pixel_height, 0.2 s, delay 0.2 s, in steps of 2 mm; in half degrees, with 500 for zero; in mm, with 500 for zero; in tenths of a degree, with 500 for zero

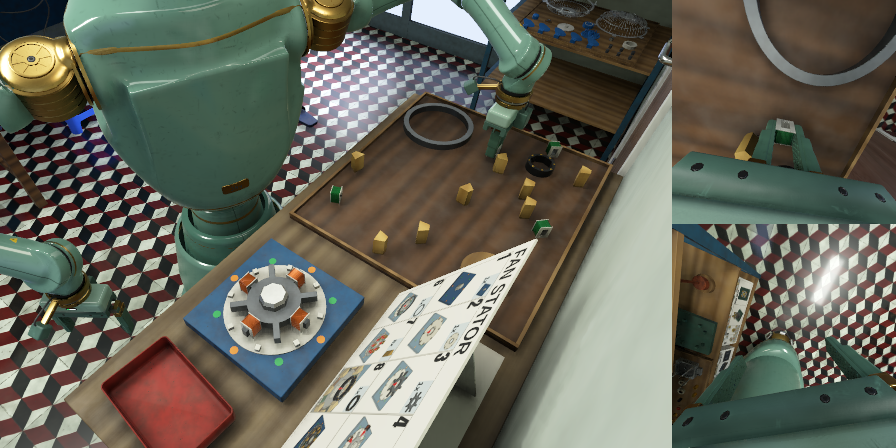R -468 827 445, 0 100 0, -100 0 2, 110. L 359 641 788, 0 100 0, 60 0 80, 23. Base. Camera 1491, 1 75 66, 100 -1 0

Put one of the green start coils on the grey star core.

R098325332 L496140434500500500490 B500500500
